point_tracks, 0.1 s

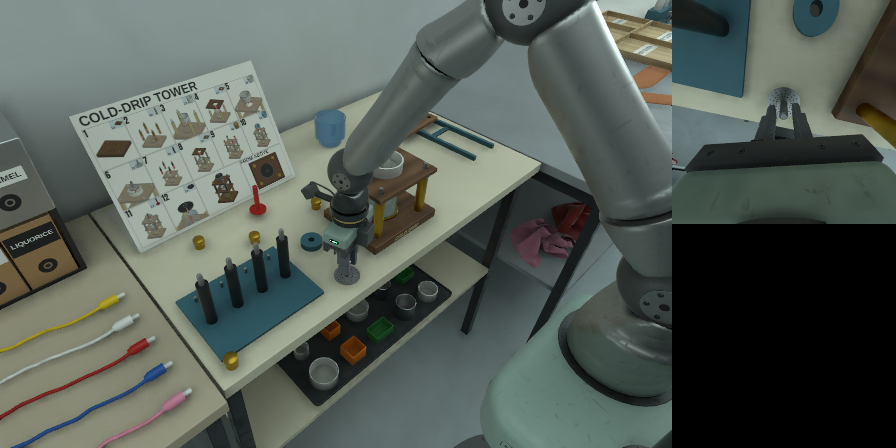R 23 78 898, 0 75 66, 48 -58 66, 22. Base. Camera 690, 1 -75 -66
0: (348.1, 216.6, 0.819)
1: (341.7, 269.2, 0.884)
2: (351.6, 255.7, 0.912)
base: (0.000, 0.000, 0.000)

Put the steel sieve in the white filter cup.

0: (348.0, 216.5, 0.818)
1: (344.2, 265.5, 0.891)
2: (349.0, 259.0, 0.905)
